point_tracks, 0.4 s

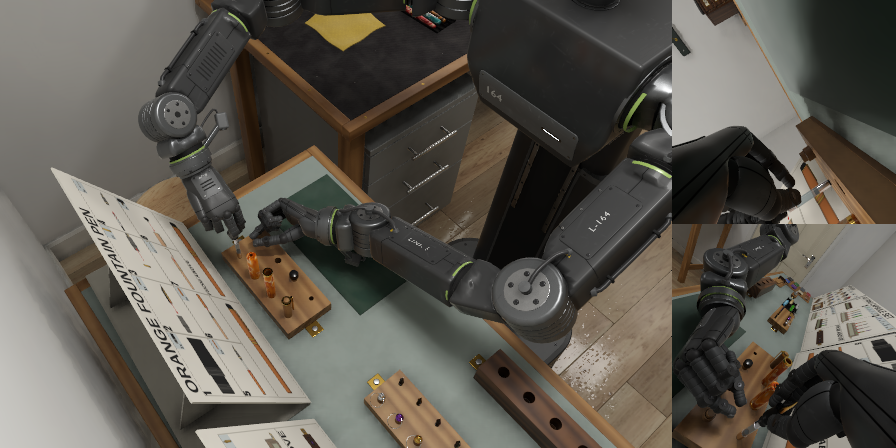R -170 3 981, 8 60 79, 58 62 -53, 4, tips 12 30 104, 20 48 106, 5 47 105, -9 36 47, -18 36 43. L -135 24 1032, -89 46 -4, 41 75 -53, 0, tips 13 -32 105, 14 -47 106, 5 -37 62, -8 -34 56, -18 -33 50. Base. Camera 917, 0 -58 -81
0: (213.5, 176.2, 0.886)
1: (227.4, 220.4, 0.988)
2: (234.6, 229.7, 0.975)
3: (0.012, 0.030, 0.104)
4: (0.020, 0.048, 0.106)
5: (0.005, 0.047, 0.105)
6: (-0.009, 0.036, 0.047)
7: (-0.018, 0.036, 0.043)
10: (318.5, 204.8, 1.037)
11: (258.5, 241.2, 1.027)
12: (254.5, 232.4, 1.038)
13: (0.013, -0.032, 0.105)
14: (0.014, -0.047, 0.106)
15: (0.005, -0.037, 0.062)
16: (-0.008, -0.034, 0.056)
17: (-0.018, -0.033, 0.050)
base: (0.000, 0.000, 0.000)

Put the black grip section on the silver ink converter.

0: (213.6, 177.7, 0.886)
1: (228.3, 222.4, 0.987)
2: (234.2, 230.0, 0.977)
3: (0.012, 0.037, 0.102)
4: (0.019, 0.043, 0.104)
5: (0.005, 0.045, 0.103)
7: (-0.018, 0.036, 0.042)
10: (318.4, 204.9, 1.037)
11: (258.4, 241.3, 1.027)
12: (254.5, 232.5, 1.038)
13: (0.013, -0.031, 0.105)
14: (0.013, -0.047, 0.106)
17: (-0.018, -0.033, 0.049)
